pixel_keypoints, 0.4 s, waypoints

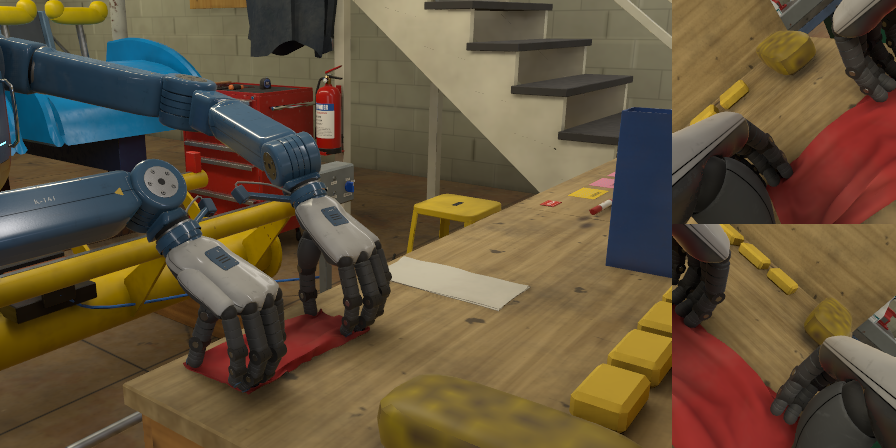R -121 201 982, 6 96 26, 88 7 -47, 86, tips 14 -25 171, 30 81 178, 6 82 177, -18 83 173, -40 86 155. L -3 153 1145, 1 97 26, -69 -18 70, 74, tips 20 -8 177, 30 -103 178, 6 -104 177, -17 -105 172, -39 -108 155. Camera 1345, -1 -96 -28

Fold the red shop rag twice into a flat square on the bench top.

R406596501382706502446725500t500500500i500501500m500501501 L496538502475628507521655497t496517499i500499500m500500501
